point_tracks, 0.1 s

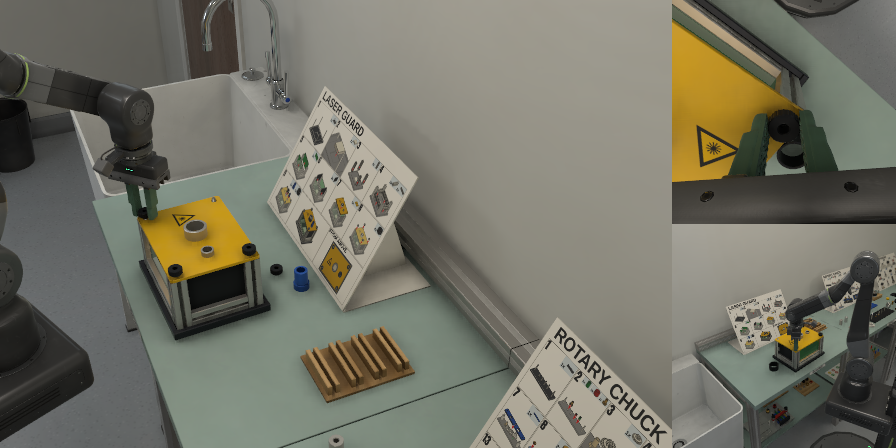R -373 -26 1618, 1 82 57, -92 -21 32, 25. Base. Camera 1923, -1 -82 -57
0: (134.7, 156.3, 1.550)
1: (153.6, 212.1, 1.611)
2: (134.1, 207.4, 1.626)
base: (0.000, 0.000, 0.000)

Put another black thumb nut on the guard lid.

0: (134.5, 156.8, 1.551)
1: (156.2, 213.2, 1.610)
2: (131.1, 207.2, 1.629)
